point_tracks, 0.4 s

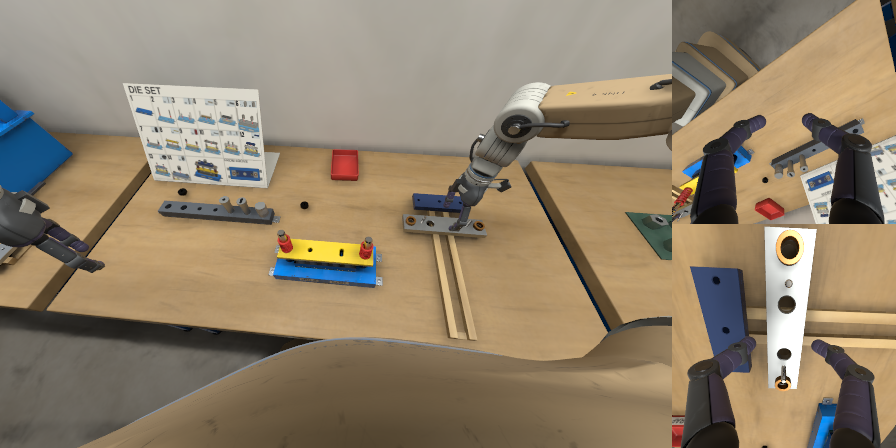R 326 -26 640, 0 55 83, -9 83 -55, 65, tips 0 -41 146, 0 41 146. L -441 55 397, 0 55 84, -81 -49 32, 42, tips 0 29 146, 0 -29 147. Base. Head -9 56. Camera 597, 0 -55 -83
0: (470.3, 185.0, 0.540)
1: (446.3, 202.4, 0.664)
2: (452.0, 226.6, 0.617)
3: (0.000, -0.041, 0.146)
4: (0.000, 0.041, 0.146)
10: (1.6, 214.5, 0.296)
11: (78.1, 244.8, 0.407)
12: (93.9, 263.5, 0.387)
13: (0.000, 0.029, 0.146)
14: (0.000, -0.029, 0.147)
base: (0.000, 0.000, 0.000)
head: (-0.152, 0.983)

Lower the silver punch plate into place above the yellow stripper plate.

0: (467.9, 188.2, 0.549)
1: (444.8, 204.8, 0.673)
2: (450.2, 228.8, 0.626)
3: (0.000, -0.042, 0.146)
4: (0.000, 0.041, 0.147)
10: (1.4, 214.6, 0.296)
11: (78.0, 244.8, 0.407)
12: (93.8, 263.6, 0.387)
13: (0.000, 0.030, 0.146)
14: (0.000, -0.030, 0.147)
